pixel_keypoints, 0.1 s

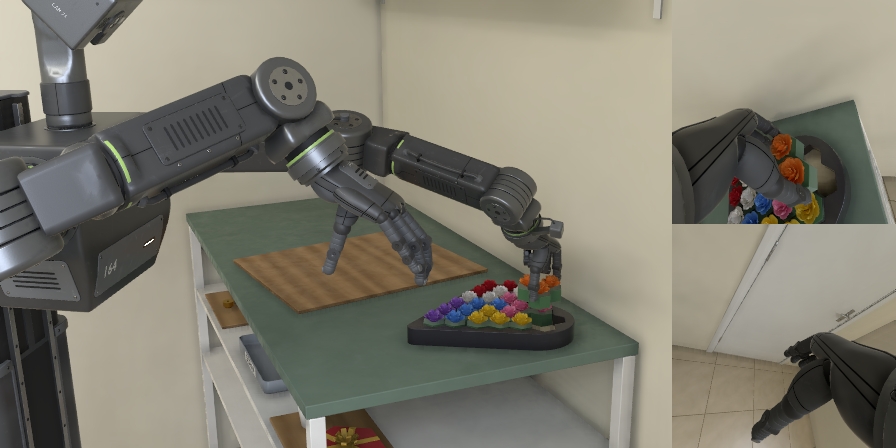R 41 46 886, 4 96 28, 97 3 -24, 81, tips 13 -10 103, 18 89 104, 3 89 105, -11 90 102, -24 88 86. L 348 106 1414, 7 97 25, -64 23 -73, 45, tips 12 0 105, 13 -78 107, 6 -37 52, -8 -36 47, -18 -35 43. Base. Camera 603, -4 -96 -28

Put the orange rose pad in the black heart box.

R535395500 L711498498705609502719595495t501479500i501514502m500500500r500500500l500500500 B500500500
